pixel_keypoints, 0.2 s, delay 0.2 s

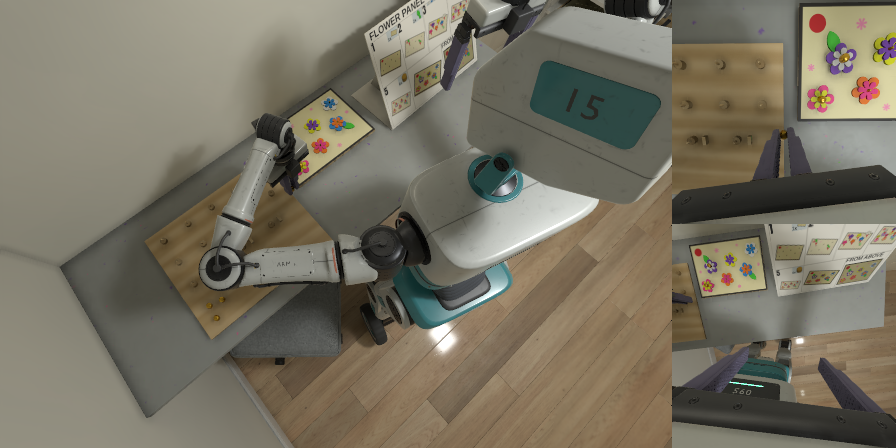R 288 -316 708, 2 35 94, 90 -41 13, 128. L -125 -103 964, 2 36 93, 66 -70 26, 14. Base. Camera 930, -2 -35 -94

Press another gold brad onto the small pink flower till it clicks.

R662191500607289500667252500 L466365538474398532467405536
